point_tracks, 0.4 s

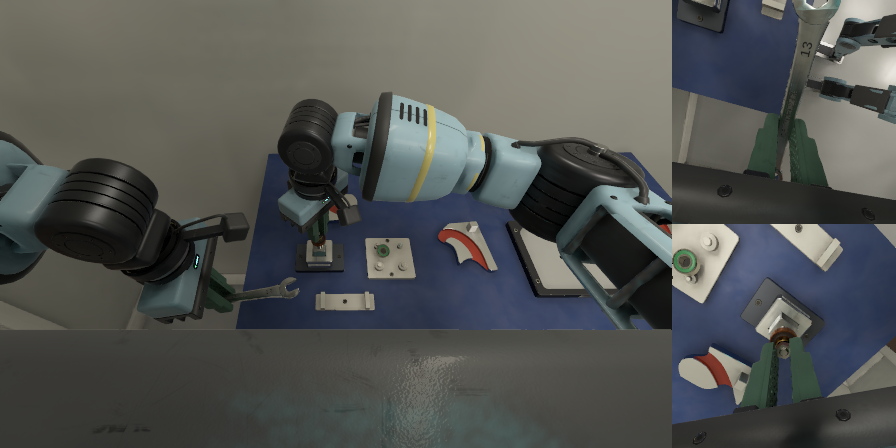R -34 13 546, -1 59 81, -64 62 -46, 13. L -160 107 428, 21 56 80, 7 81 -58, 12. Base. Head 0 54. Camera 552, 0 -59 -81
0: (313.1, 184.6, 0.449)
1: (322.5, 224.7, 0.553)
2: (310.6, 235.9, 0.538)
10: (168.4, 258.3, 0.332)
11: (221.3, 308.5, 0.418)
12: (224.7, 287.0, 0.437)
base: (0.000, 0.000, 0.000)
head: (0.000, 0.944)

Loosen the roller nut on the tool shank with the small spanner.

0: (313.1, 183.4, 0.447)
1: (321.8, 224.5, 0.550)
2: (311.3, 234.4, 0.537)
10: (168.2, 258.2, 0.331)
11: (221.9, 304.2, 0.422)
12: (224.1, 290.9, 0.433)
head: (0.000, 0.943)
